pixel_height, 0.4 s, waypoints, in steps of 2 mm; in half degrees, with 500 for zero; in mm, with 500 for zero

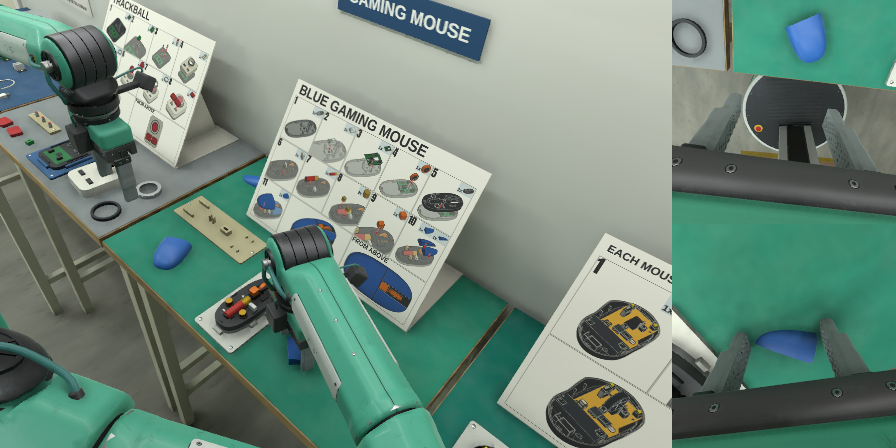R -17 666 439, 0 100 -1, 49 -1 -87, 66. L -326 496 626, 0 100 0, 71 0 -71, 77. Camera 1478, 5 67 74, 100 -7 0

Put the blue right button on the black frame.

R296344406499500500494 L116180491500500500500
